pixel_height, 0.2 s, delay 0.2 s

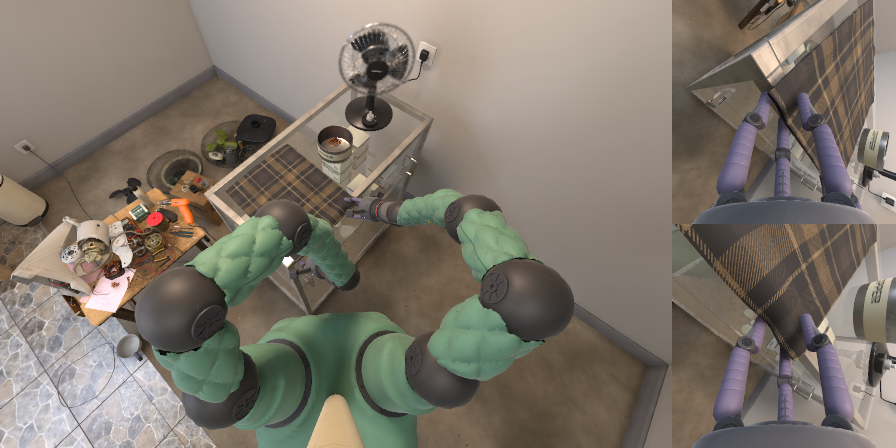R 54 930 556, -58 64 50, -48 -77 42, 44. L -115 927 359, -59 63 51, -48 -78 41, 34. Camera 924, 0 89 46, 100 0 0

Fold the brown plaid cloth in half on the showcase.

R350203009500500500480 L301253010499500499474
